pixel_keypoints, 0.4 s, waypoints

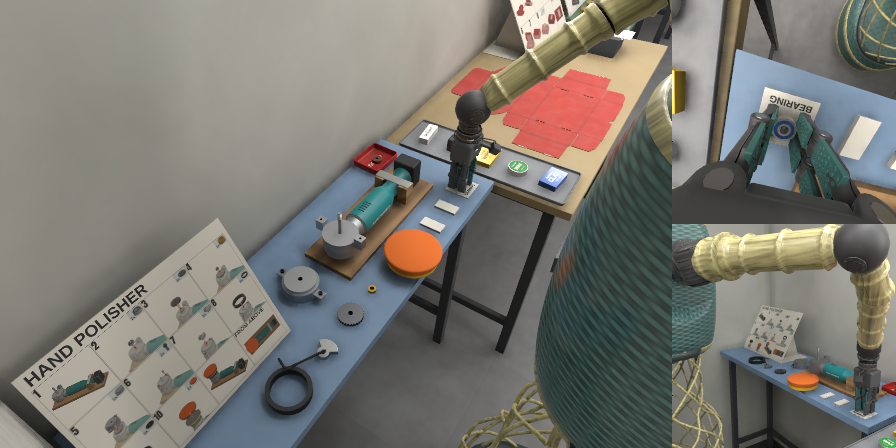R 346 -120 1385, 4 71 71, -59 59 -55, 26. Base. Camera 929, -4 -71 -71

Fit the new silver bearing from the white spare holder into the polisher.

R629378496624428491622434502 B500500500
